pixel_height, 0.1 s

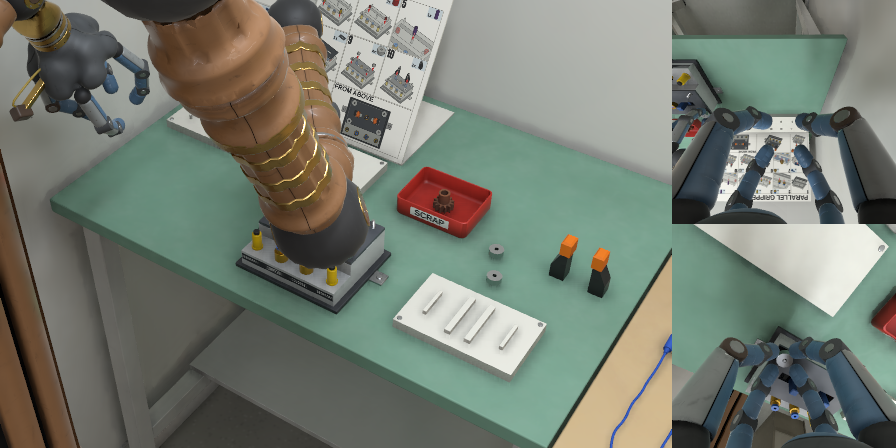R -57 1017 1259, 0 100 -1, 68 0 -73, 26, tips 0 -23 179, 23 0 179, 1 23 179, -23 -1 179. L -333 881 1280, 26 88 39, -94 33 -12, 50, tips 0 35 179, 35 0 179, 0 -35 179, -34 0 179. Base. Camera 1102, 0 66 75, 100 0 0

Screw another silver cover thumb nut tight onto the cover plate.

R297177095500500500501t500501500i500500500m500501500r500500500 L111102221500500500499t500500499i500500500m500500500r500500500 B500500500
